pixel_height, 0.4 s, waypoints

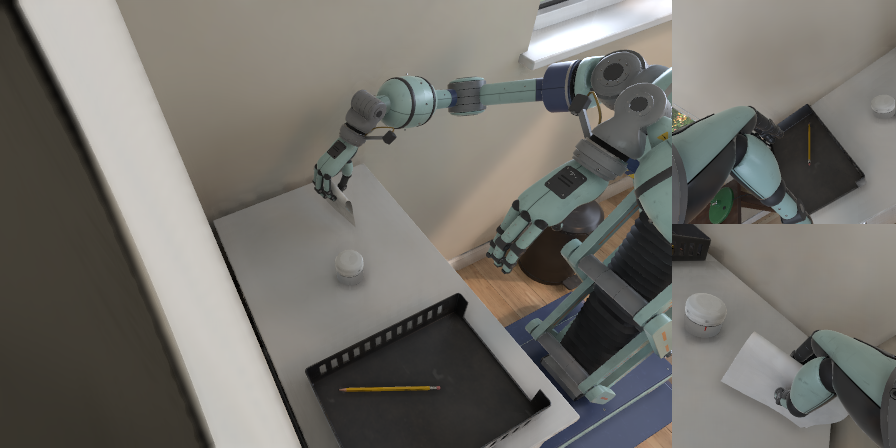R -51 760 788, -3 100 -2, -83 -4 -56, 1, tips 16 43 121, 21 58 124, 4 61 124, -13 59 122. L 248 530 432, 0 100 0, 90 0 44, 96, tips 15 12 123, 21 -106 124, 4 -106 125, -13 -107 122. Camera 844, -5 74 67, 100 7 0

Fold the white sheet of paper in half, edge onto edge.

R318200084484486519499t500503499i500497499m500498499r500498500 L526238314
